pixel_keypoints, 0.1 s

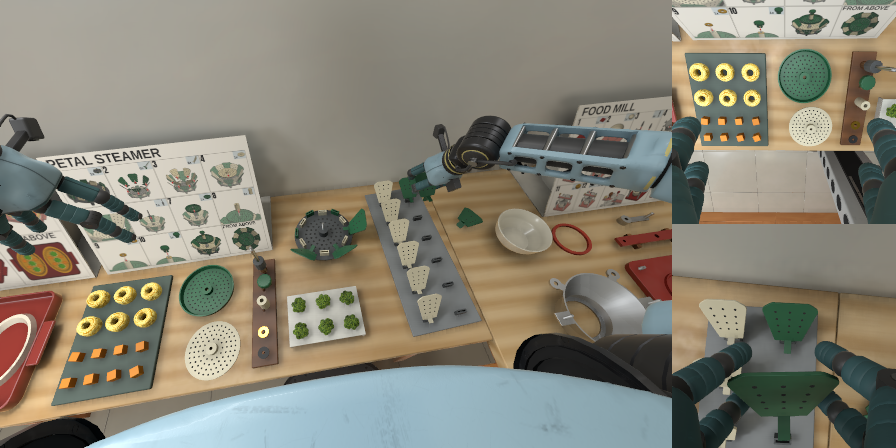R 227 -110 664, -12 13 98, 96 -22 14, 43, tips 18 -30 131, 19 29 131, -19 29 132, -19 -30 132. L -366 9 371, 0 54 84, 99 -13 8, 112, tips 19 66 131, 19 -66 131, -19 -66 131, -19 66 131. Base. Head -9 57. Camera 639, 0 -54 -84

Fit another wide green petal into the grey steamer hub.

R604406479567438477585428483t500500500i500500500m500499499r500501500 L151418500 B500500500 E500500
